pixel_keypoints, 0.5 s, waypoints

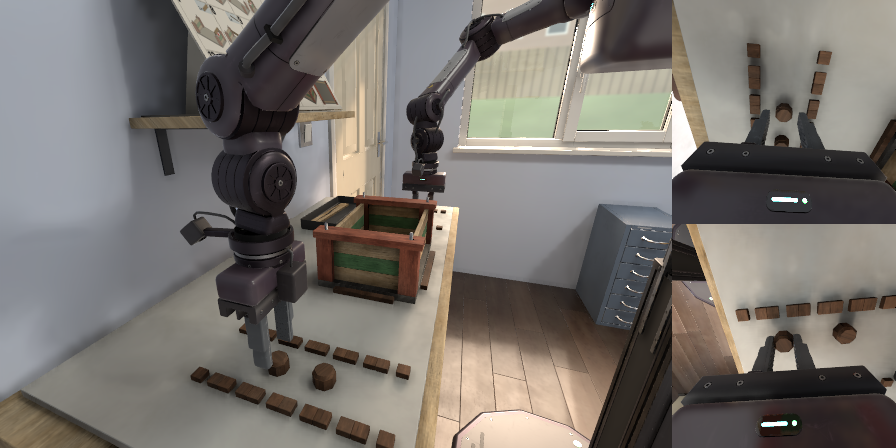R 246 -27 895, 3 94 34, -93 -10 36, 26. L -77 149 391, 3 94 34, 37 -32 87, 40. Camera 323, -3 -94 -34

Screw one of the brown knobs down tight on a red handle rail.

R590396469590461477583460463 L428547500450654501424701501
